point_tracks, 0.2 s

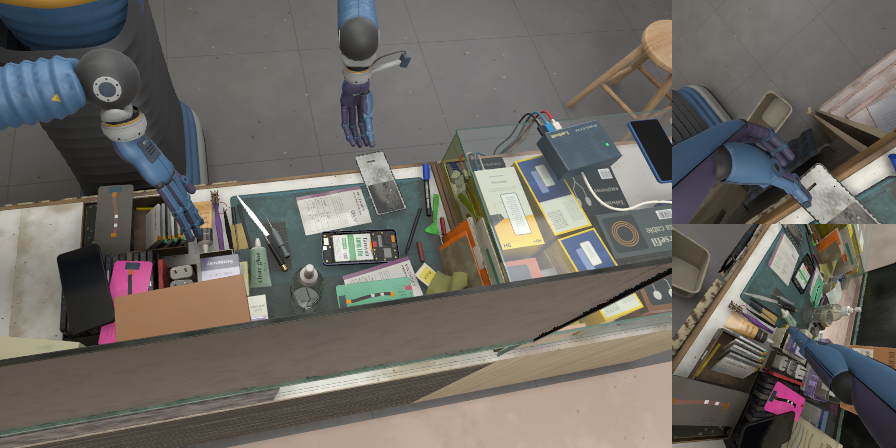R -365 -42 876, -55 60 58, 82 51 25, 32, tips 62 120 84, 27 162 110, 4 172 117, -18 163 112. L 73 -196 1154, 18 97 19, 26 14 -95, 45, tips 15 -11 144, 23 -70 142, 6 -71 142, -10 -72 137. Camera 962, 10 -44 -89
0: (153.1, 153.3, 0.807)
1: (116.8, 191.6, 0.869)
2: (144.0, 206.9, 0.882)
3: (0.062, 0.120, 0.084)
4: (0.027, 0.162, 0.110)
5: (0.004, 0.172, 0.117)
6: (-0.018, 0.163, 0.112)
10: (357.4, 87.8, 1.131)
11: (370.5, 139.5, 1.123)
12: (361.7, 140.0, 1.185)
13: (0.015, -0.011, 0.144)
14: (0.023, -0.070, 0.142)
15: (0.006, -0.071, 0.142)
16: (-0.010, -0.072, 0.137)

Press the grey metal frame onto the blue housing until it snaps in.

0: (153.5, 153.8, 0.807)
1: (117.1, 191.9, 0.869)
2: (144.5, 207.4, 0.883)
4: (0.027, 0.164, 0.108)
5: (0.004, 0.173, 0.117)
6: (-0.018, 0.162, 0.112)
10: (356.1, 93.9, 1.147)
11: (369.1, 144.9, 1.140)
12: (360.6, 144.9, 1.202)
14: (0.023, -0.072, 0.142)
15: (0.006, -0.072, 0.142)
